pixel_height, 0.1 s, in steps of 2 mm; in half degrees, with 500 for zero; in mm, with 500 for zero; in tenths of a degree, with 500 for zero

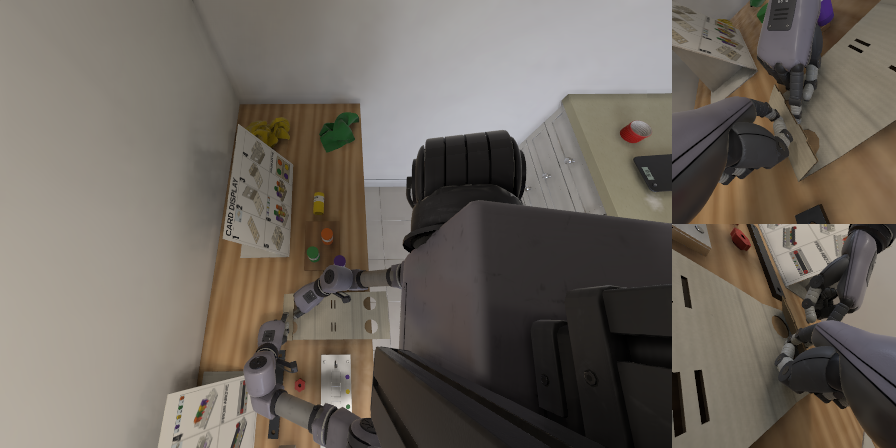R -113 980 47, -26 96 10, -73 -12 -67, 0, tips 33 78 94, 27 112 121, 5 40 64, -11 38 59, -27 36 55. L -184 948 -63, 0 99 -13, 4 -13 -99, 0, tips 33 -78 95, 27 -113 119, 5 -40 64, -11 -38 59, -27 -36 55. Base. Camera 1854, 0 94 34, 100 0 0

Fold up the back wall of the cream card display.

R307300439504501496500t500500500i498482505m500499501r500500500l500500501 L283334451499501500500t501500500i500502501m500500500r500500500l500500500 B500500500
